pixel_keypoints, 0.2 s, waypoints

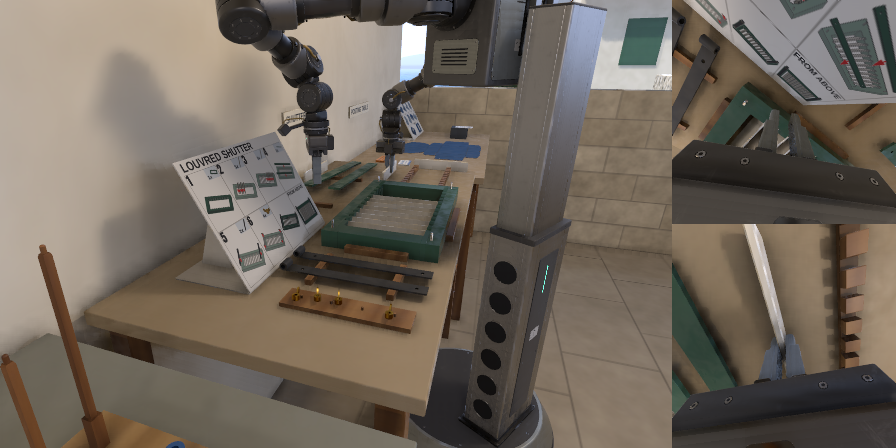R 225 -229 1723, 1 93 37, 94 12 -33, 7. L -51 -123 1099, 0 93 36, -14 -36 92, 15. Base. Camera 446, 0 -93 -37

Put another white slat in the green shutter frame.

R554365493551408491554409494 L479363501479428501481433501 B500500500
